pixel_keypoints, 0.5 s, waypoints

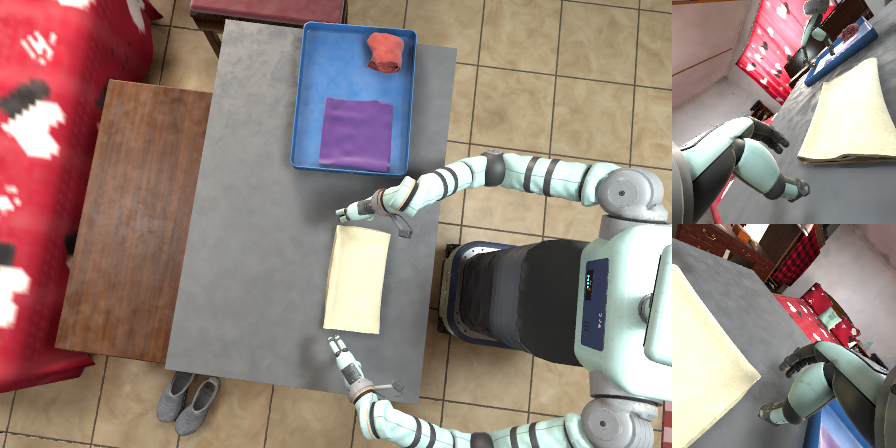R 48 -15 1153, -9 15 98, -99 5 -10, 49, tips 13 9 104, 18 70 105, 3 71 105. L 16 311 1131, -18 -19 97, 56 79 26, 49, tips 13 -8 105, 18 -70 106, 3 -70 106. Base. Camera 2034, 0 -12 -99

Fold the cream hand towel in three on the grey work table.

R508483508527498499497497513t500500500i500500500m500500500 L497680500513677493486654514t500500500i500500500m500500500 B500500500
